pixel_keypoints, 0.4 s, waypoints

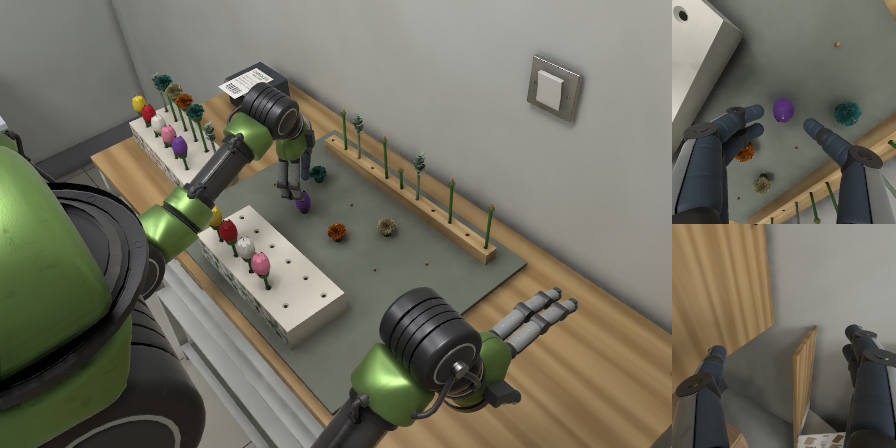R 242 155 775, 77 -7 64, 27 -87 -41, 126, tips 0 -75 146, 12 74 147, -12 74 147. L -71 -80 1258, 8 71 70, 28 -69 66, 43, tips 0 30 145, 12 -30 146, -12 -30 147. Base. Camera 909, -8 -71 -70

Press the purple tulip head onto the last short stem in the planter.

R634719500i500500500m500500500 L459380514470438511461465514t500500500i500500500m500500500 B500500500
